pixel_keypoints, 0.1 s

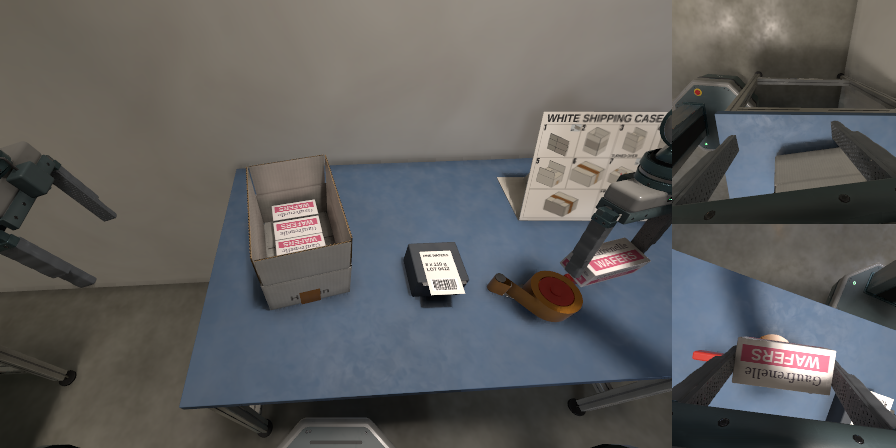R 487 68 543, 5 78 62, -97 19 -16, 116. L -408 34 506, 20 59 78, -22 -75 62, 128. Base. Head 0 50. Camera 1457, 0 -64 -77

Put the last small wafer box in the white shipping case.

R766459486762531487702553487 L189459500 B500500500
